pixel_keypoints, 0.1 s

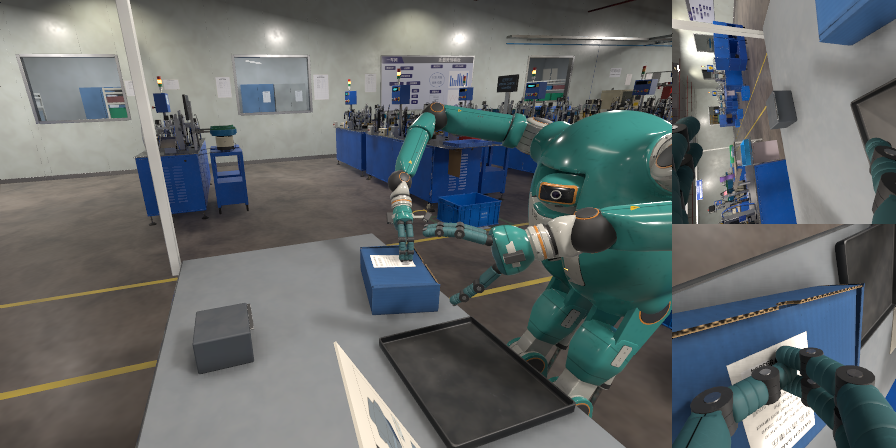R 196 91 985, 1 93 -36, -5 -36 -93, 0, tips 0 1 142, 12 2 146, -12 2 146. L 205 77 659, -86 29 42, 39 90 19, 126, tips 0 75 146, 12 -74 146, -12 -74 147. Base. Camera 1304, -3 -94 -33

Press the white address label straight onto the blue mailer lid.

R565492502568552503569549503t500503500i500495499m500494499 L675536500620610500594509500t500500500i500501500m500500500 B500500500
